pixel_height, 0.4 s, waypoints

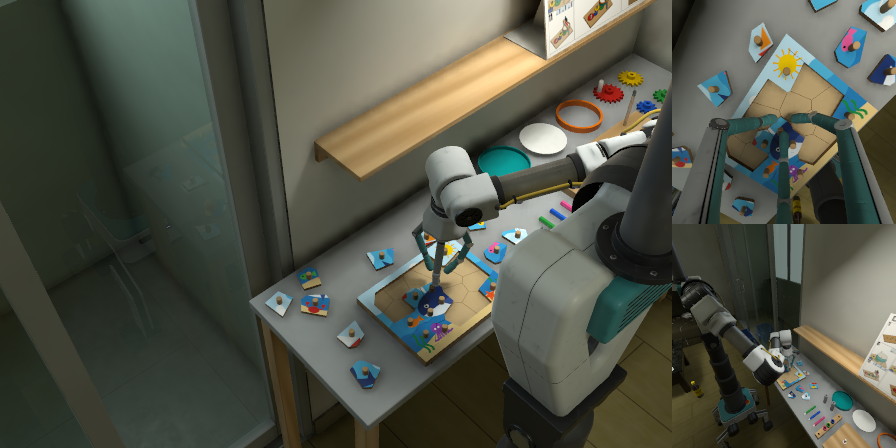R 164 1206 982, -1 100 7, 72 5 -69, 24, tips 0 -18 199, 16 9 200, -16 9 200. Base. Camera 1262, -3 73 68, 100 4 0

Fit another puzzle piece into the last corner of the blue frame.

R429231054514579515501t500500500i500500500m500500500
